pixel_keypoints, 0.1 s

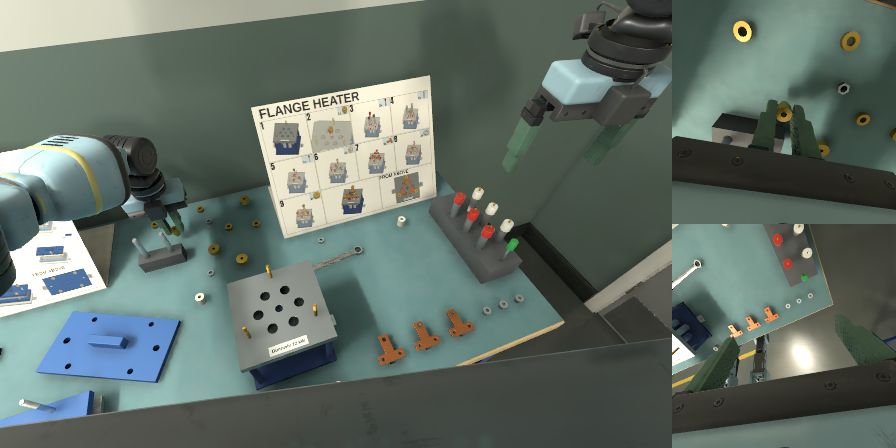R 294 -89 426, 1 64 77, 99 -10 7, 110. L -375 8 730, 0 63 77, 94 -26 21, 17. Base. Head -7 50. Camera 613, 0 -64 -77

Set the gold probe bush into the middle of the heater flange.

R774265498 L305424428336484435327488439 B500500500
